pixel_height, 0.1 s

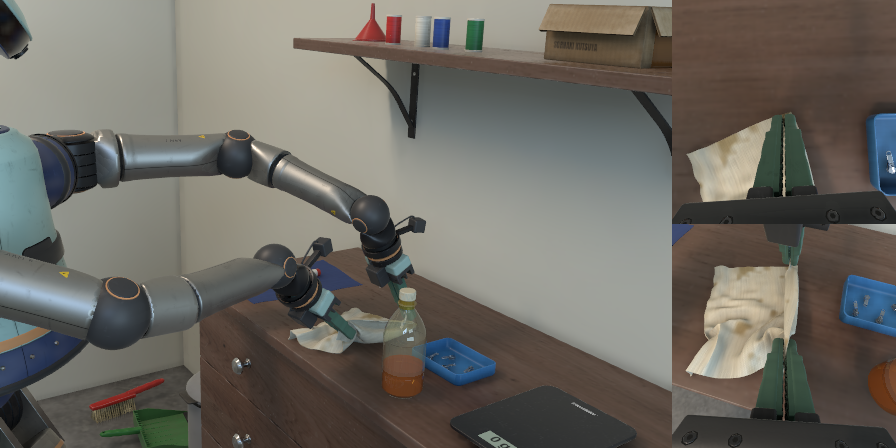R 35 535 1209, 50 68 53, 73 0 -69, 2. L 151 547 1330, 36 89 28, 61 0 -79, 2. Camera 581, 1 28 96, 100 -3 0

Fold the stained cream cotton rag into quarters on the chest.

R352343031499503500498 L414321022500500500498
